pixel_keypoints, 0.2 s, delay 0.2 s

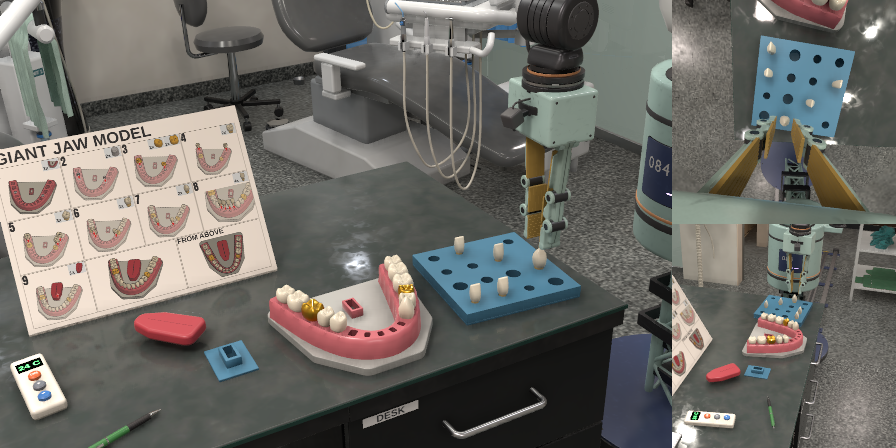R 333 7 1272, 5 90 44, -33 -40 85, 32. Base. Camera 689, -6 -89 -45

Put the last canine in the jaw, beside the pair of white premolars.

R709407503714519504696498504 B500500500
